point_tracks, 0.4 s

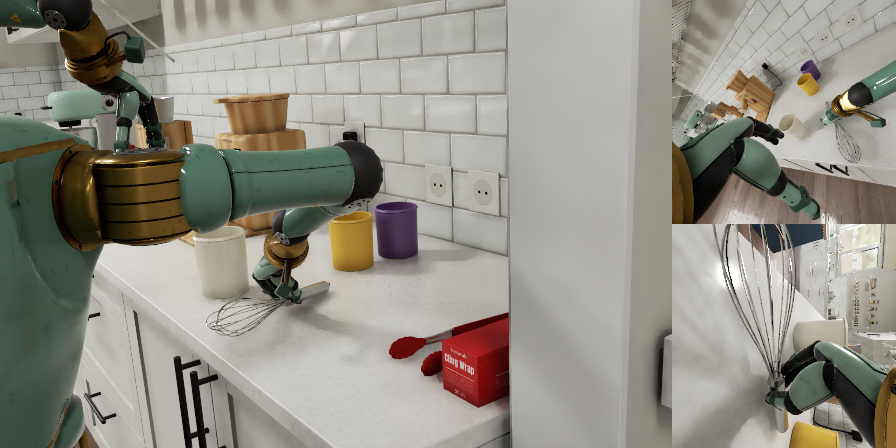R -76 118 1092, 39 65 65, -82 -8 57, 15, tips 13 24 105, 18 52 106, 4 52 105. L -252 -91 867, 7 97 23, -20 24 -95, 81, tips 13 10 103, 18 -89 104, 3 -89 105. Camera 385, -7 -97 -23
0: (253.1, 249.4, 1.014)
1: (296.6, 297.4, 1.082)
2: (279.9, 294.4, 1.102)
3: (0.013, 0.024, 0.105)
4: (0.018, 0.052, 0.106)
5: (0.004, 0.052, 0.105)
10: (126.0, 55.7, 0.839)
11: (119.2, 157.6, 0.820)
12: (156.9, 146.5, 0.915)
13: (0.013, 0.010, 0.103)
14: (0.018, -0.089, 0.104)
15: (0.003, -0.089, 0.105)

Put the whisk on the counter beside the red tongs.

0: (251.0, 225.2, 1.006)
1: (291.3, 274.6, 1.078)
2: (281.7, 273.1, 1.089)
3: (0.014, 0.036, 0.101)
4: (0.017, 0.044, 0.103)
5: (0.004, 0.050, 0.104)
10: (125.9, 55.7, 0.839)
11: (119.2, 157.6, 0.820)
12: (156.9, 146.5, 0.915)
